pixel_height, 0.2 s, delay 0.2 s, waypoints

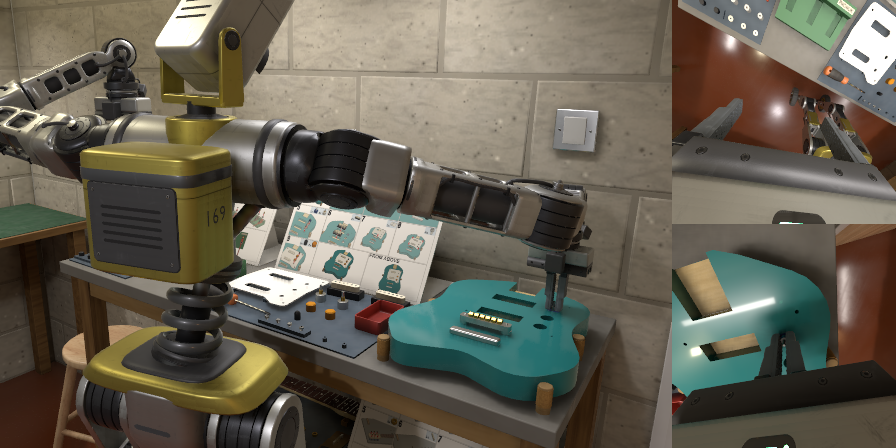R 438 438 1057, 0 100 0, 81 0 -58, 7. L -448 181 1233, 0 100 0, 93 0 -36, 110. Base. Camera 503, 0 26 97, 100 -1 0

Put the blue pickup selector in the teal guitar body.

R553304062499499499514 L126154322 B500500500
